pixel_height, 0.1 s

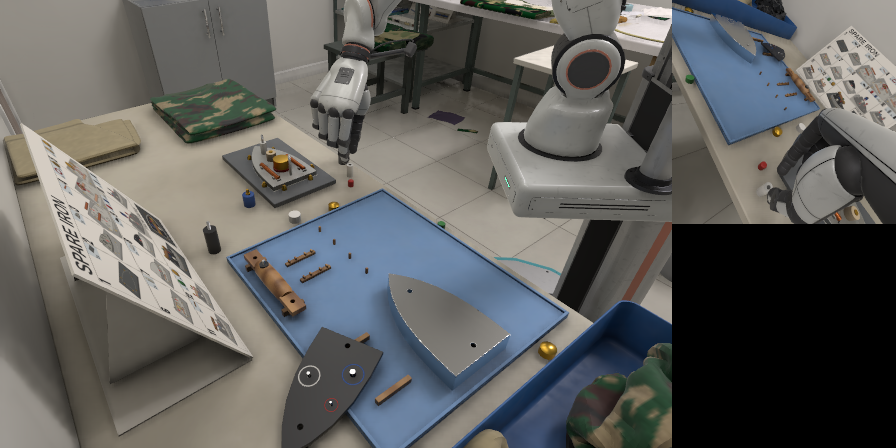R 21 482 893, -1 100 0, -41 0 -91, 9, tips 21 45 176, 22 89 178, 9 62 105, -14 57 94, -30 56 85. Base. Camera 551, -1 61 79, 100 2 0

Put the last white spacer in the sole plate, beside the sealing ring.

R349152063500500499501t500501500i500500500m500500500r500500500l501500499
